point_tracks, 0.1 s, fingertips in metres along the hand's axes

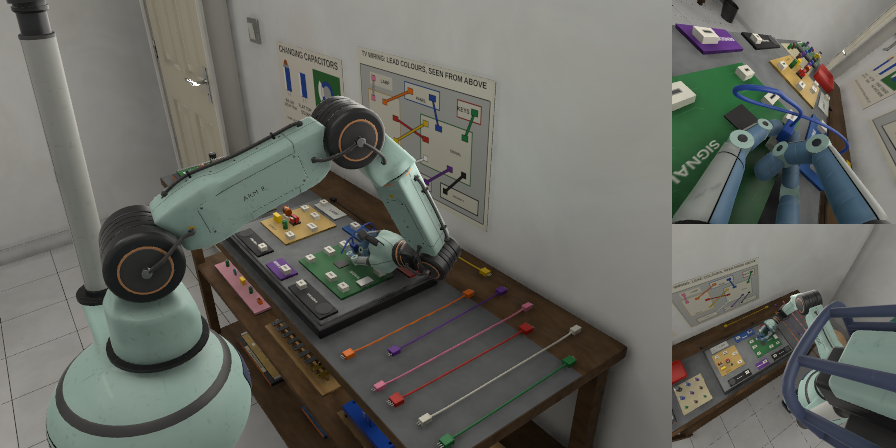R 46 58 1321, -62 -3 78, 66 -56 50, 11, tips 0 -10 148, -17 -10 105, 1 11 143. Base. Camera 758, -8 -87 -49
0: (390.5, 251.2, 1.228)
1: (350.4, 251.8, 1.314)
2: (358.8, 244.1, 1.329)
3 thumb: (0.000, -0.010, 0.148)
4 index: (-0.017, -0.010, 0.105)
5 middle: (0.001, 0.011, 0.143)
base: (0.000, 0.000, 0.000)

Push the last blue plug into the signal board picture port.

0: (391.1, 253.1, 1.230)
1: (352.5, 251.7, 1.318)
2: (357.9, 246.7, 1.328)
3 thumb: (0.000, -0.001, 0.143)
4 index: (-0.017, -0.010, 0.104)
5 middle: (0.001, -0.002, 0.140)
